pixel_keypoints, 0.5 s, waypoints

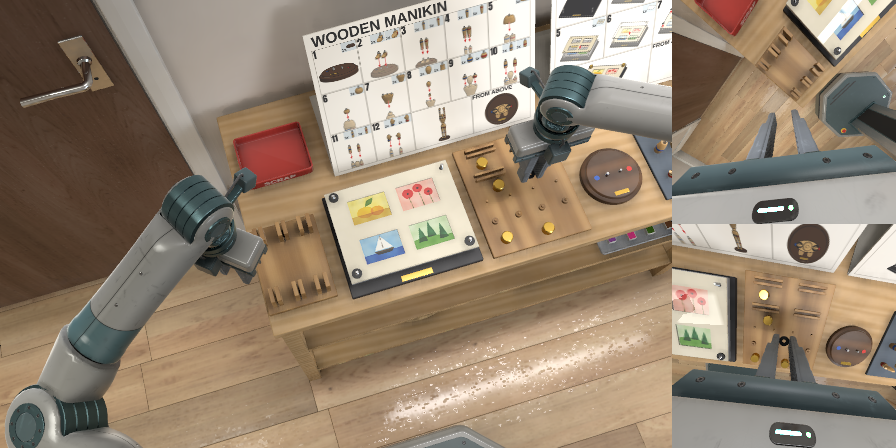R 354 -95 1235, 5 36 93, 96 -28 5, 18. L -159 75 1093, 5 35 93, 91 36 -19, 29. Base. Camera 1233, -5 -35 -94

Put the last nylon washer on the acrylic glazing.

R627348520610399519626393519 L385533499414577499387560499 B500500500
